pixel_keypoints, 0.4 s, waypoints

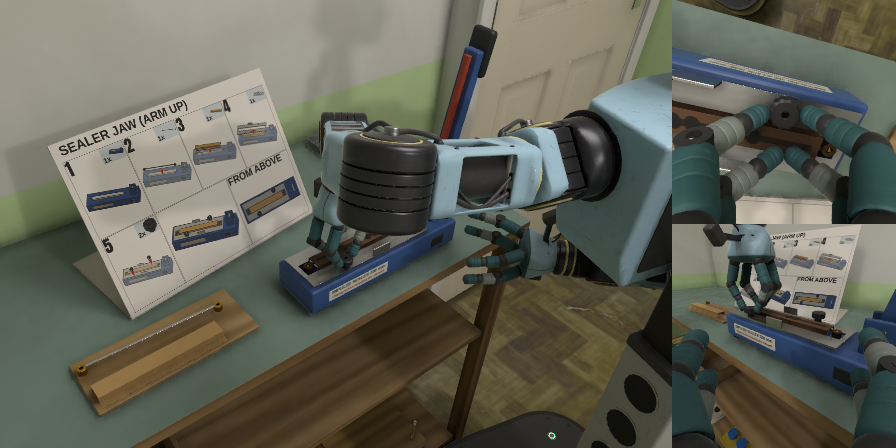R 233 37 1048, -98 -13 13, 18 -60 77, 112, tips 19 -66 131, 19 66 131, -19 66 131, -19 -66 131. L 3 44 1031, -4 79 61, -62 46 -63, 23, tips 18 20 132, 19 -19 131, -19 -8 127, -19 8 127. Base. Camera 757, 4 -79 -62

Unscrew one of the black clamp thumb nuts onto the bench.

R707545500635569500636496500t500500500i500500500m500500500r500500500 L504450500491549496510526503t501505500i500494500m500486503r500514503 B500500500
